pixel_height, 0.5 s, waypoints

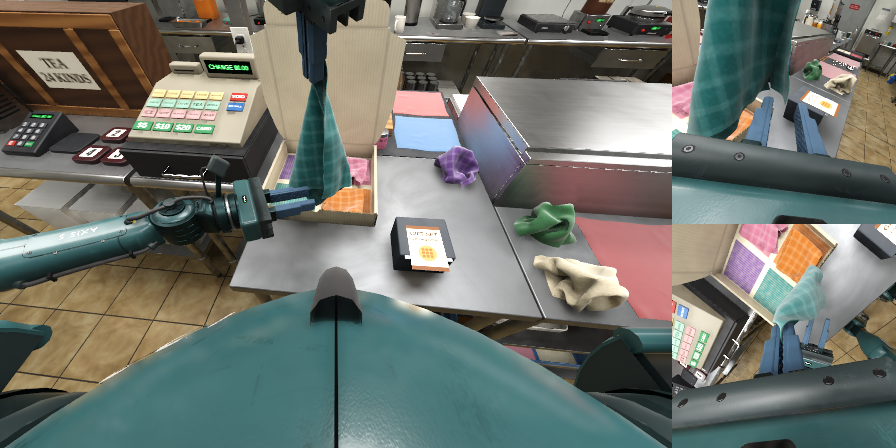R -31 110 354, -7 95 30, 67 27 -70, 2. L -59 309 303, 92 14 38, 38 0 -92, 26. Base. Head 0 52. Camera 497, 0 79 62, 100 0 0

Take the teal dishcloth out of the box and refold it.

R312068387500500500498 L323194182500500500500 B500500500 E499500
